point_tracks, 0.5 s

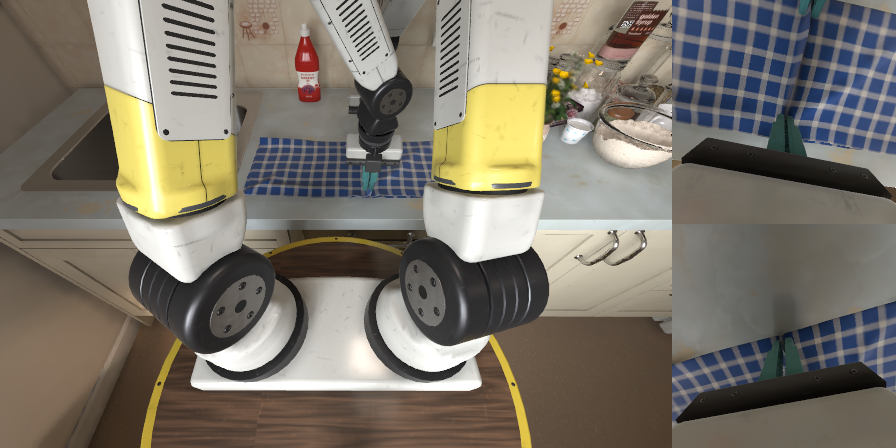R 88 -236 777, 0 62 79, 100 4 -3, 7. L 79 -98 665, 2 46 89, 100 4 -4, 3. Head 0 52. Camera 1395, 0 -61 -79
0: (370.0, 100.1, 0.683)
1: (361.0, 140.7, 0.778)
2: (370.5, 141.0, 0.777)
10: (372.3, 148.7, 0.559)
11: (371.8, 183.4, 0.665)
12: (362.5, 183.0, 0.666)
head: (0.002, 0.908)

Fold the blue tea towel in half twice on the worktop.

0: (370.4, 97.8, 0.677)
1: (361.9, 138.8, 0.773)
2: (370.1, 139.0, 0.772)
10: (372.7, 140.4, 0.561)
11: (372.6, 176.3, 0.667)
12: (362.2, 176.0, 0.668)
